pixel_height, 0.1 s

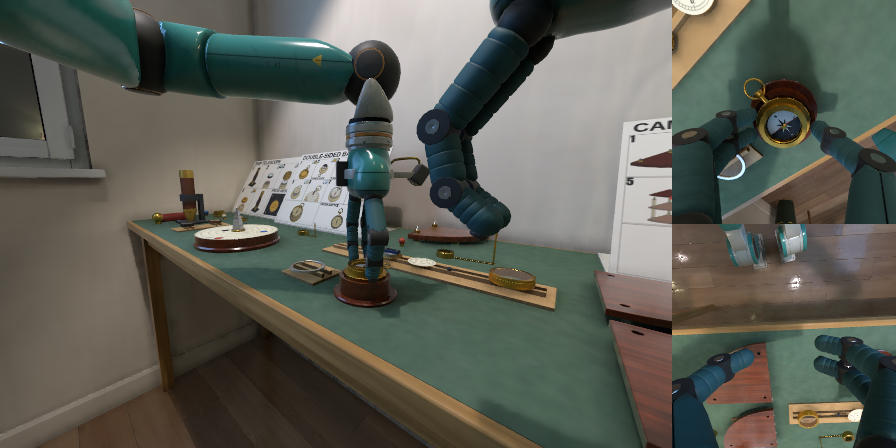R 108 21 106, 0 100 0, -74 0 67, 57, tips 0 -38 136, 12 37 137, -12 37 137. L 42 106 331, 0 100 0, 9 0 -100, 54, tips 0 36 145, 12 -35 146, -12 -35 146. Base. Camera 154, 0 17 99, 100 0 0

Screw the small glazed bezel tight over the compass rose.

R585232132500500500499t500500500i500500501m500500501 L365259048500445500501t500500500i500500500m500500500
